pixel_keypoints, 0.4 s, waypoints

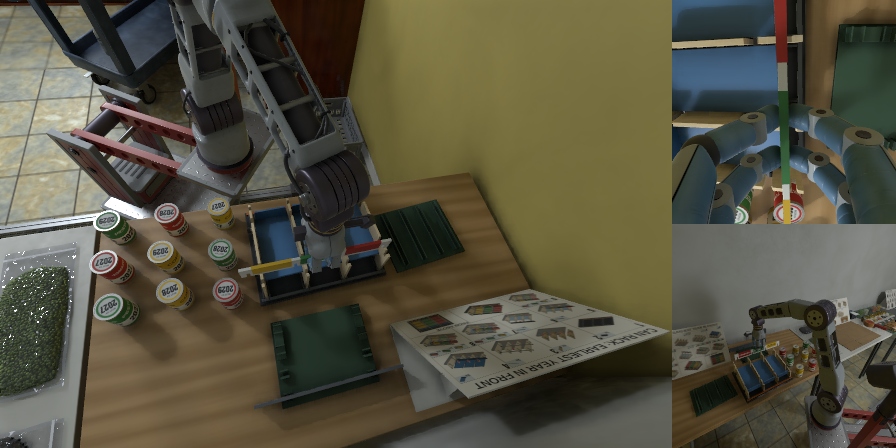R -34 63 624, -12 46 88, 26 87 -42, 0, tips 18 -7 146, 18 8 146, -18 8 146, -18 -7 146. Base. Camera 1561, 12 -46 -88

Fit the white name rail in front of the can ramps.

R476423656472462631475473633t500526484i500463474m500465476r500536475 B500500500
